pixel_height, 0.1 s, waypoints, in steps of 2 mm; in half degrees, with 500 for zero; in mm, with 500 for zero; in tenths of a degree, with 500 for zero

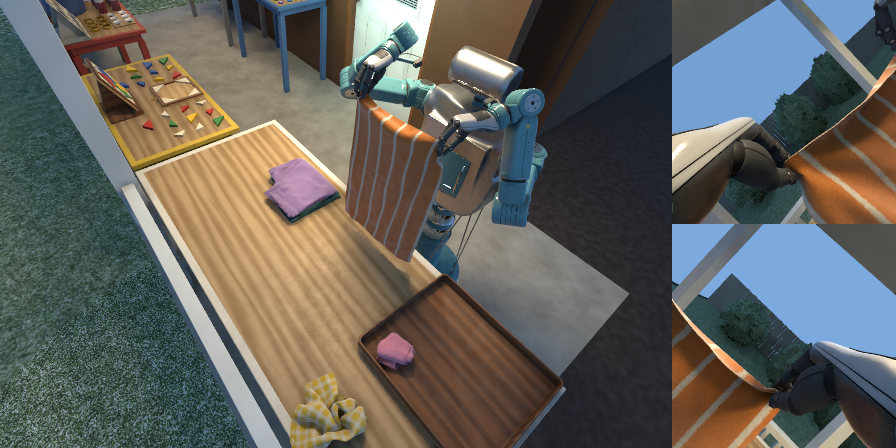R 104 568 988, -37 86 -36, -60 -51 -61, 0, tips 15 37 125, 22 52 126, 3 51 125. L 297 567 727, -49 85 -18, 80 52 29, 0, tips 12 -39 125, 21 -48 125, 9 -51 127. Base. Camera 1970, 3 77 64, 100 -4 0

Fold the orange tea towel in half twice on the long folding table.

R362093701499500501500t503531486i497479490m501492495 L441149701500500501501t506471487i497516493m496512494 B500500500
